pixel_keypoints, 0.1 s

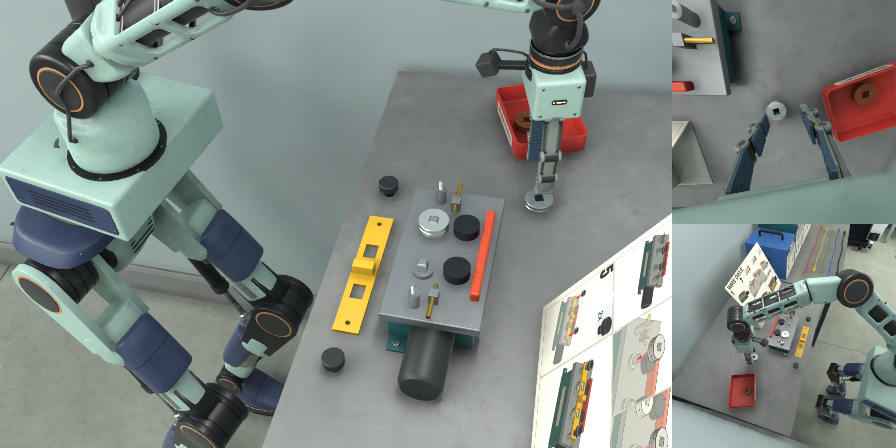R 288 -83 1109, 10 66 74, 0 -75 67, 55. Camera 862, -10 -66 -74

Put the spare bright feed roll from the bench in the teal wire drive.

R711332499708458499698402499
